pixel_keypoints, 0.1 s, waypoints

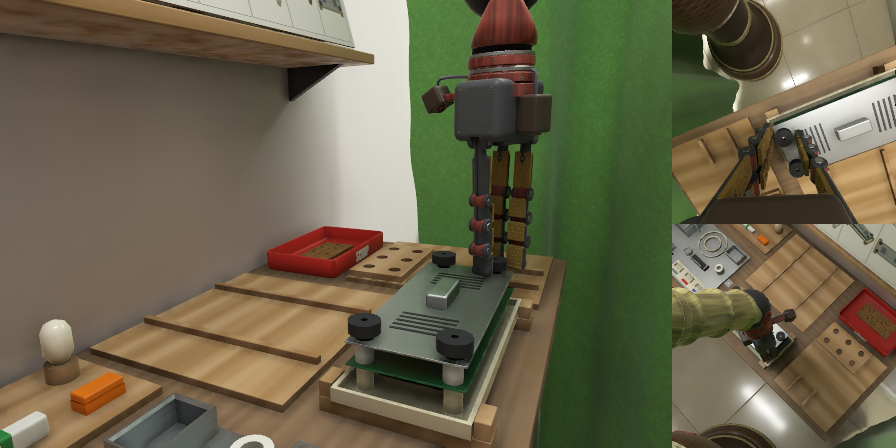R 172 30 519, 4 97 22, -74 18 -65, 33. Camera 1056, -3 -97 -22

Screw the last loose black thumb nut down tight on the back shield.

R660374500664536488648545513
